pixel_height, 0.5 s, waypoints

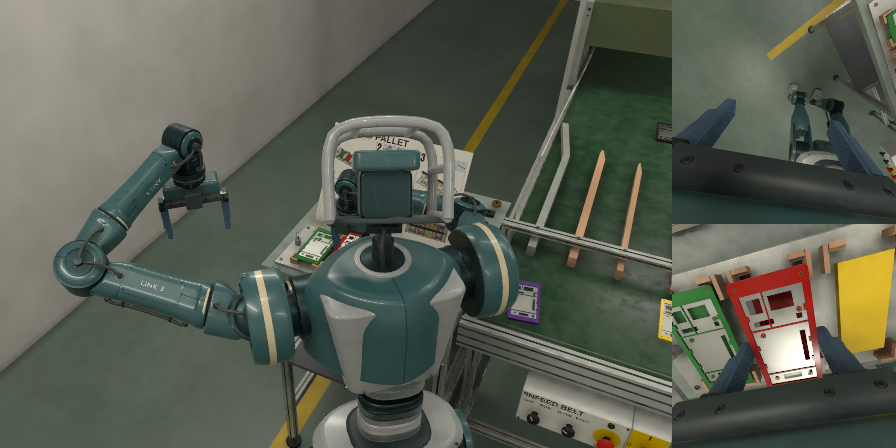R 23 1060 1289, 2 100 1, 89 -1 -45, 75. L -305 790 1034, 0 100 -1, 96 0 26, 110. Base. Camera 1121, -1 60 80, 100 1 0

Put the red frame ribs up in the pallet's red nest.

R350247056500500500490 L198226331 B500500500
